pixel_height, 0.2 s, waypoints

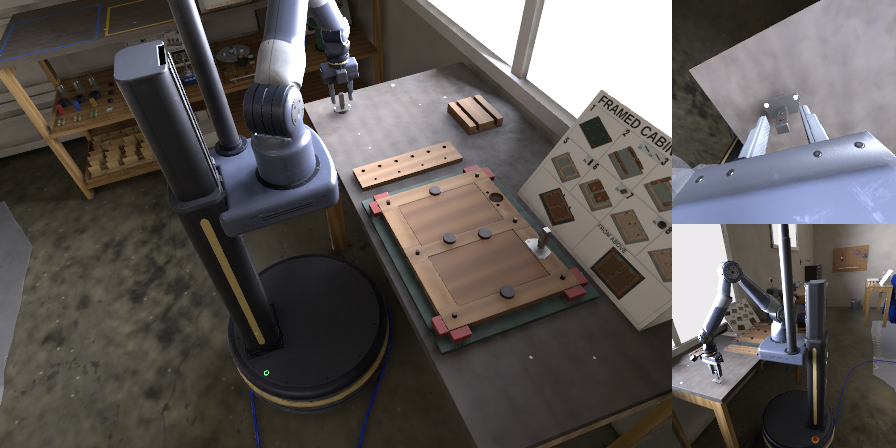R -62 791 1271, 0 100 1, 98 0 21, 46. Base. Camera 846, -8 74 67, 99 10 0

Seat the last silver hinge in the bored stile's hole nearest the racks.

R341098052
